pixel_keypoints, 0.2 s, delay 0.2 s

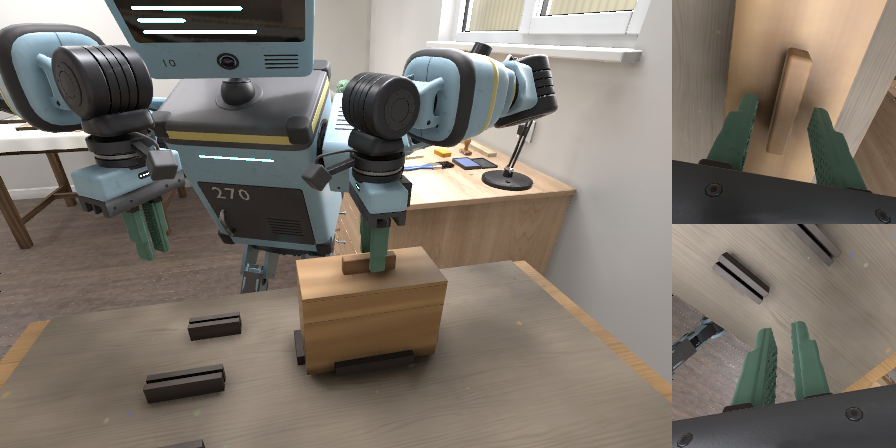R -247 30 475, 0 88 47, -42 43 -80, 13. L 53 43 514, 1 88 48, -19 -47 86, 40. Base. Camera 473, 0 -88 -48

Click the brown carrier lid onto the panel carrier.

R293404499328523500307541500 L544359459532468487549507438 B500500500
